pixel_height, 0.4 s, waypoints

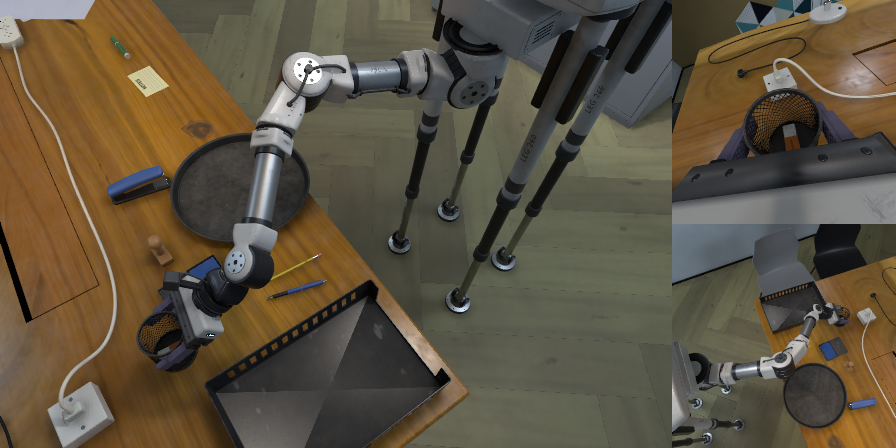R -320 794 281, -77 51 -39, -45 1 89, 79. Camera 934, -1 83 55, 100 1 0

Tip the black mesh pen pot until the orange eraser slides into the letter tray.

R155338152500500500490
